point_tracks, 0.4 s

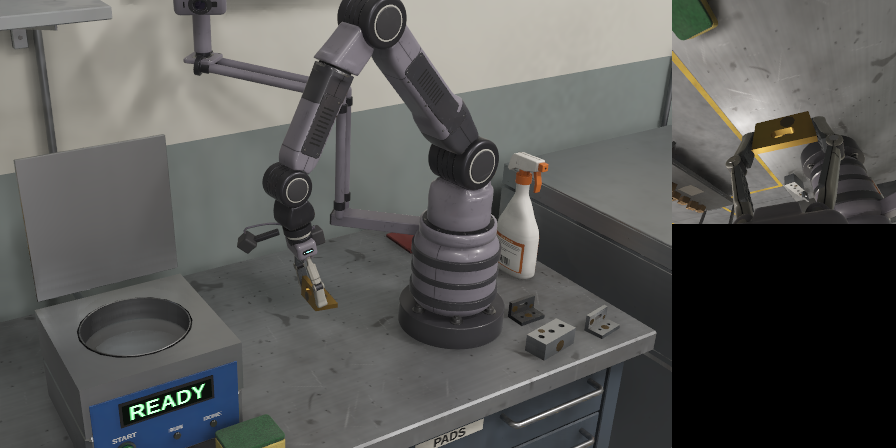R -40 108 1454, 18 85 50, -42 -39 82, 60. Camera 919, 1 -90 -43
0: (296.4, 227.1, 1.394)
1: (320.7, 300.0, 1.422)
2: (301.3, 278.0, 1.487)

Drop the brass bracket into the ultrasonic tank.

0: (251.8, 198.8, 1.353)
1: (271.6, 274.0, 1.385)
2: (256.3, 256.2, 1.438)
